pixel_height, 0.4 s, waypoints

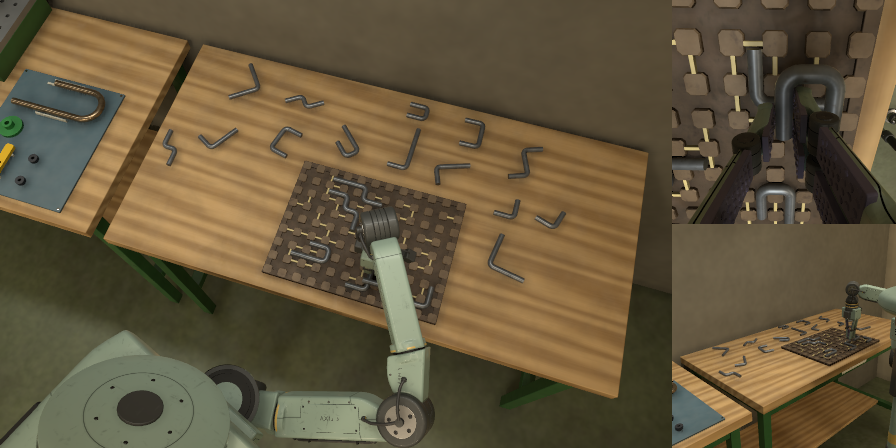R 52 1264 431, 0 100 1, -30 1 -96, 13. Base. Camera 1332, -3 92 39, 100 3 0

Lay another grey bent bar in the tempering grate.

R386274054499501499487
